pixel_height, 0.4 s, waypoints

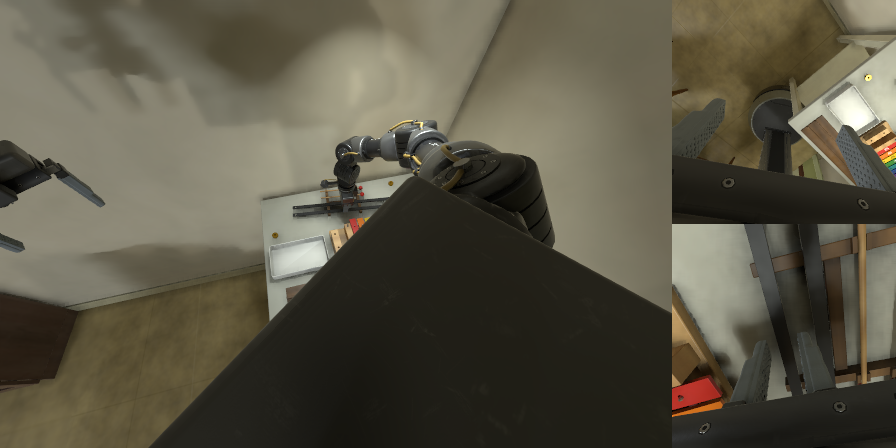R 39 774 586, 0 100 0, -12 0 99, 28. L -473 315 209, 0 100 0, 66 0 75, 110. Base. Head -49 57. Camera 819, 0 84 54, 100 0 0

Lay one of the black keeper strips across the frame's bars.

R344208025 L055219503 B500500500 E501500
